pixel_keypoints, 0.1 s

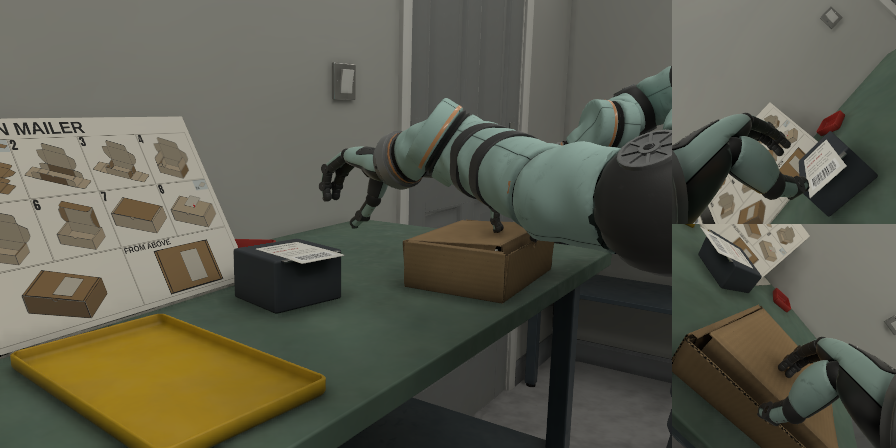R 283 9 995, -12 96 26, -81 -24 53, 45, tips 13 11 105, 18 68 105, 4 69 105. L 11 -23 824, -36 73 58, 53 67 -52, 40, tips 13 -13 104, 18 -65 105, 3 -65 105. Base. Camera 276, 0 -98 -18

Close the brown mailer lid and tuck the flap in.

R698389495698510499656490500t500499500i500501500m500500500 L545360500521497498495448501t500500500i500500500m500500500 B500500500
